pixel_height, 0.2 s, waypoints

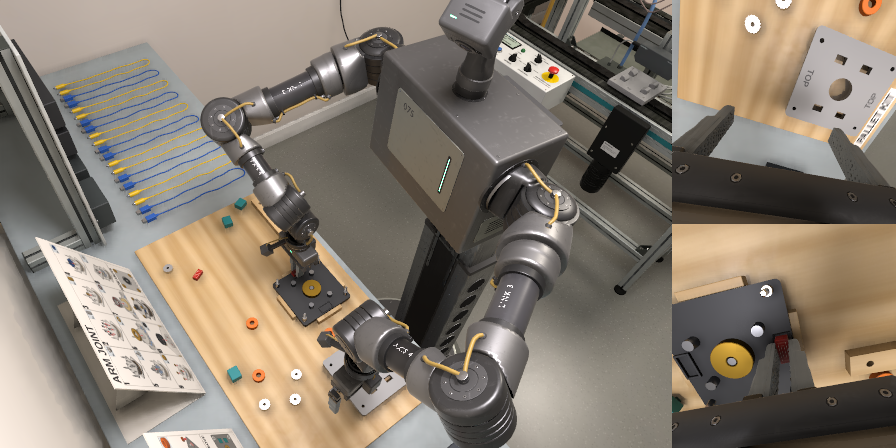R -23 1200 782, -1 100 -1, -61 0 79, 13. L 113 1094 422, 0 100 0, 73 0 69, 110. Base. Camera 1250, 5 79 62, 100 -7 0

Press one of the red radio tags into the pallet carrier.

R297268051501500499487 L354387156 B500500501
